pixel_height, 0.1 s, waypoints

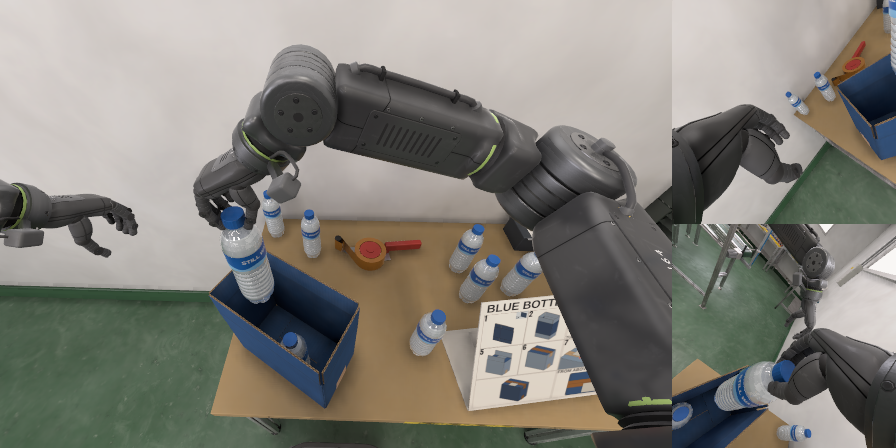R -140 273 258, -6 100 5, -100 -6 3, 22, tips 14 22 104, 17 56 105, 3 57 105, -10 50 102, -23 53 92. L -374 358 295, 0 100 0, -31 0 -95, 37, tips 13 -15 104, 18 -64 105, 4 -64 105, -10 -64 102, -23 -66 92. Base. Head 1 47. Camera 790, 0 73 68, 100 0 0

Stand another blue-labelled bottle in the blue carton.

R244253448500500500485t500521493i499487496m501489495r500500500 L116239432t500500500i500500500m499500500l500500500 B500500500 E499500
